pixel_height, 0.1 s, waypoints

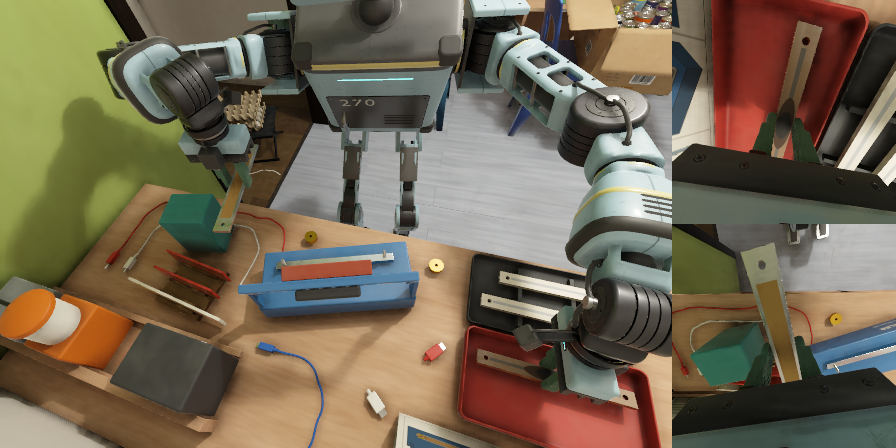R -252 452 427, 0 100 0, 100 0 -9, 31. L 279 587 80, -5 99 -14, 31 15 94, 23. Camera 624, -9 82 56, 99 11 0

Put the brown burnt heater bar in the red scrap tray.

R237180172499501499489 L547375030500500500489
